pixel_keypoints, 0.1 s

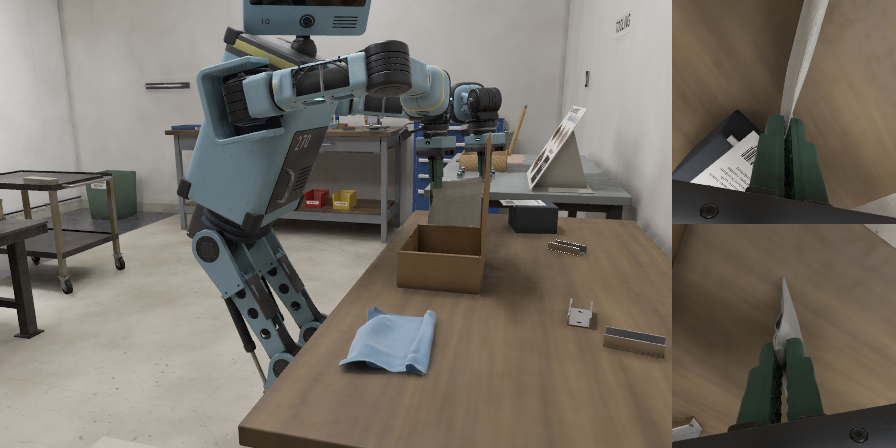R 262 -105 1432, 5 99 15, -46 -12 88, 6. L 408 -126 1506, 5 99 16, -46 -12 88, 3. Base. Camera 378, -1 -97 -23

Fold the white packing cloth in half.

R599369492605439494599439488 L643364502644430499647431504 B500500500
